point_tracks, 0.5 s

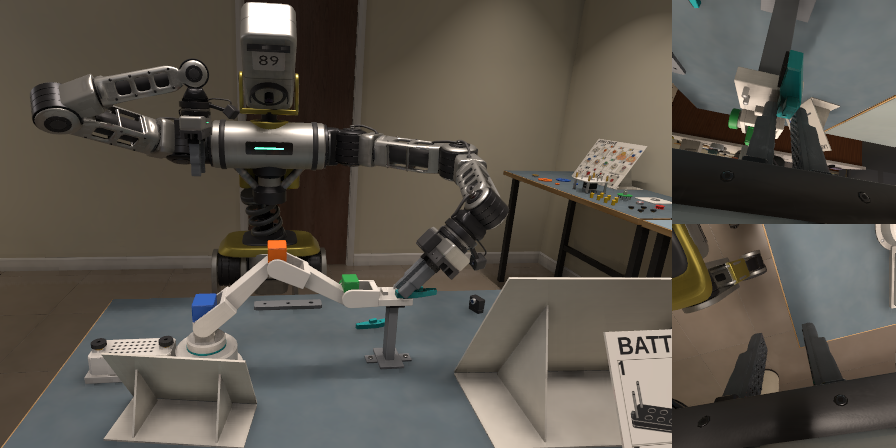R -317 -126 1034, -4 96 28, 8 28 -96, 35. L 128 119 841, -70 71 12, 14 29 -95, 15. Base. Camera 513, 4 -96 -28
0: (194.9, 114.8, 1.001)
1: (200.0, 166.3, 1.061)
2: (194.8, 170.3, 1.008)
10: (449.9, 241.8, 0.827)
11: (405.9, 290.8, 0.824)
12: (400.7, 282.9, 0.857)
base: (0.000, 0.000, 0.000)

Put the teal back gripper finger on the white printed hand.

0: (195.1, 114.8, 1.001)
1: (200.1, 166.4, 1.061)
2: (194.9, 170.4, 1.008)
10: (450.0, 241.4, 0.826)
11: (408.1, 293.4, 0.814)
12: (399.6, 280.7, 0.867)
